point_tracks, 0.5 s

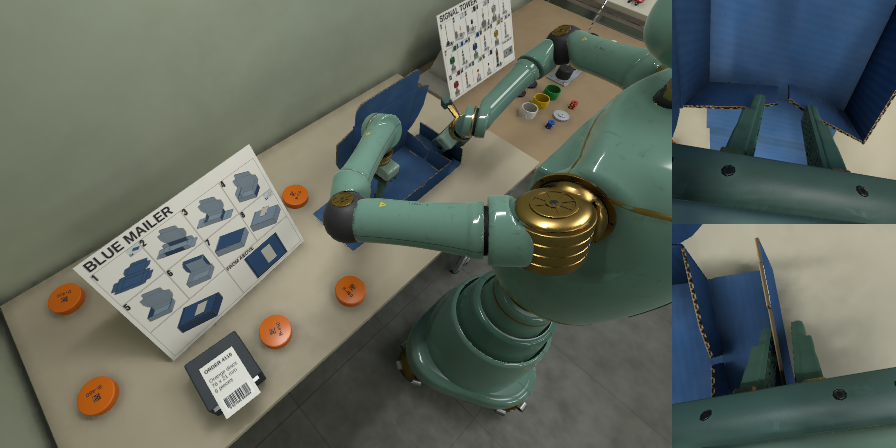R 324 -268 1162, -18 -2 98, 70 -70 12, 16. L 104 -100 1025, 0 55 83, 69 61 -40, 36. Base. Camera 868, 1 -55 -83
0: (457.5, 129.0, 1.044)
1: (434.4, 141.7, 1.160)
2: (442.0, 134.0, 1.164)
10: (376.7, 156.8, 0.925)
11: (379.9, 192.9, 1.014)
12: (365.1, 181.4, 1.036)
base: (0.000, 0.000, 0.000)

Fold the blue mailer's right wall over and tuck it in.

0: (456.7, 128.9, 1.045)
1: (435.4, 140.0, 1.161)
2: (439.6, 135.7, 1.164)
10: (376.1, 160.9, 0.935)
11: (379.1, 196.4, 1.024)
12: (364.5, 184.8, 1.046)
